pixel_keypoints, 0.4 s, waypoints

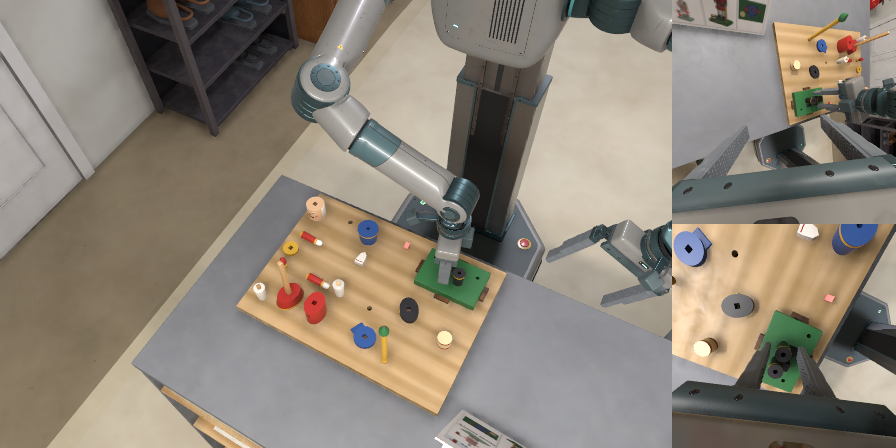R 250 101 1357, 6 57 82, 26 -80 54, 47. L 461 101 1117, -37 34 87, -78 -62 -9, 128. Base. Camera 2101, -7 -57 -82

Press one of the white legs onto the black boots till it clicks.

R605511478597573480605536479 L797558499717546500775617501 B500500500
